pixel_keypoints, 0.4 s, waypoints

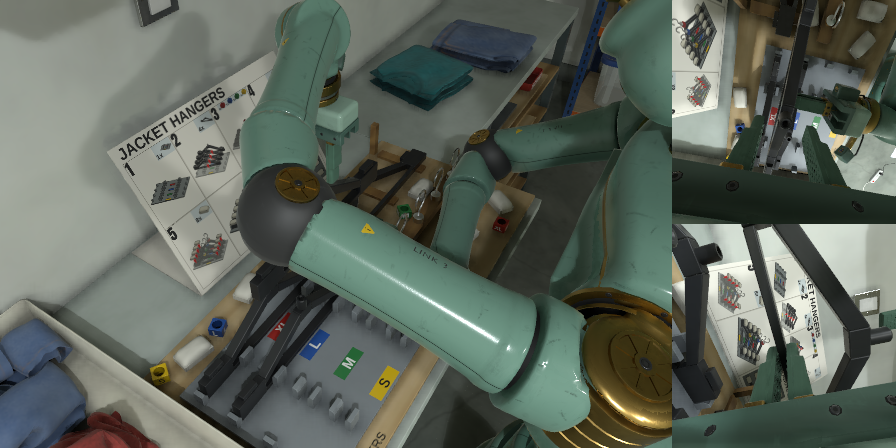R -18 12 920, -84 -37 40, -1 -72 -69, 8. L -27 -83 837, 1 72 69, 84 37 -40, 42. Base. Camera 807, -1 -72 -69

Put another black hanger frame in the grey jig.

R552553500488515497488503503 L481354545500462541467442540 B500500500
